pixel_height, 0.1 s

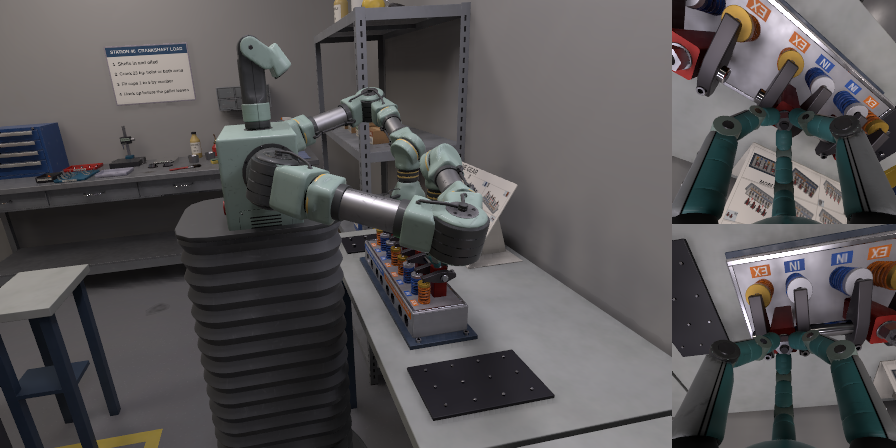R 224 449 947, 0 100 0, 47 0 88, 12, tips 0 -13 146, 12 7 146, -13 7 146. L 185 450 1167, 0 100 0, -97 0 26, 12, tips 0 14 146, 12 -6 146, -12 -7 146. Base. Camera 625, -2 34 94, 100 6 0

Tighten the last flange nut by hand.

R438259177500496500488t500507496i491496495m508494495 L407228177500496500488t500493496i493507495m507504496 B500500500
